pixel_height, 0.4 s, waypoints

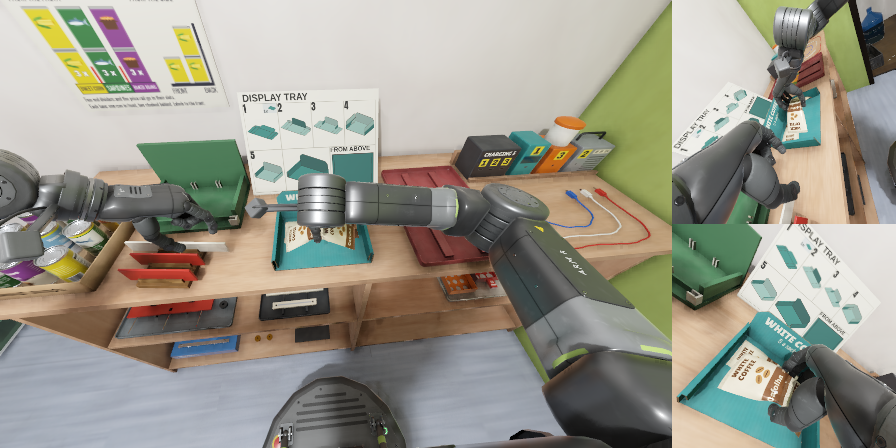R -41 405 350, 0 100 6, -7 -6 100, 42, tips 15 18 124, 21 75 126, 4 74 125, -13 70 122, -28 71 109. L -259 329 260, 13 99 9, -81 16 -57, 29, tips 15 -16 124, 15 -77 125, 7 -44 74, -10 -41 66, -22 -39 60. Base. Head -5 44. Camera 495, 1 74 67, 100 -1 0

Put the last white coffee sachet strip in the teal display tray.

R318234074501500500499t500501500i500500500m500500500r500500500l500500500 L195237166500500500501t500500500i500500500m500500500r500499500l500500500 B500500500
